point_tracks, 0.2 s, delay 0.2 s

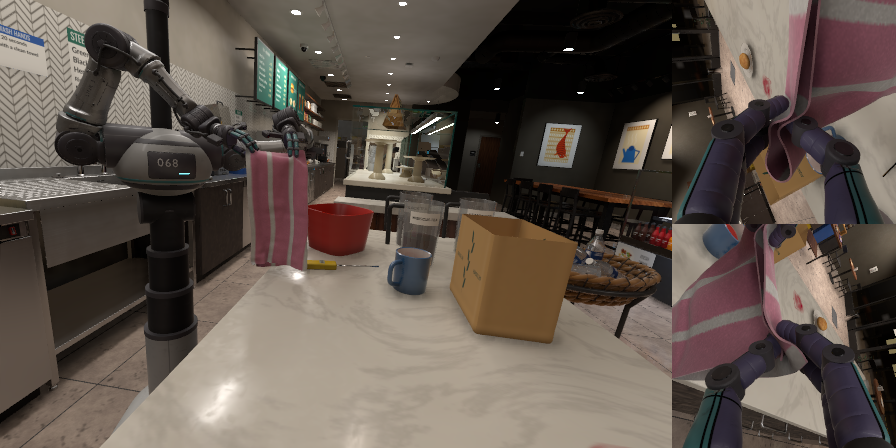R -193 -172 713, 84 47 -27, 18 -71 -68, 0, tips 0 -5 97, 8 1 98, -8 2 98. L -103 -165 737, 20 71 -68, -18 71 68, 0, tips 0 4 98, 8 -3 98, -8 -3 98. Camera 1176, 8 -97 -22
0: (213.3, 128.7, 0.745)
1: (251.5, 152.5, 0.720)
2: (251.4, 144.9, 0.706)
3: (0.000, -0.005, 0.097)
4: (0.008, 0.001, 0.098)
5: (-0.008, 0.002, 0.098)
10: (287.4, 129.0, 0.819)
11: (291.7, 157.7, 0.744)
12: (292.5, 150.5, 0.731)
13: (0.000, 0.004, 0.098)
14: (0.008, -0.003, 0.098)
15: (-0.008, -0.003, 0.098)

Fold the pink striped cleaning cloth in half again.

0: (207.6, 136.1, 0.719)
1: (247.0, 162.7, 0.697)
2: (246.9, 155.4, 0.683)
3: (0.000, 0.014, 0.085)
4: (0.008, -0.014, 0.089)
5: (-0.008, -0.014, 0.089)
10: (285.0, 135.1, 0.791)
11: (289.1, 167.8, 0.722)
12: (289.9, 160.9, 0.707)
13: (0.000, -0.016, 0.085)
14: (0.008, 0.014, 0.089)
15: (-0.008, 0.014, 0.089)
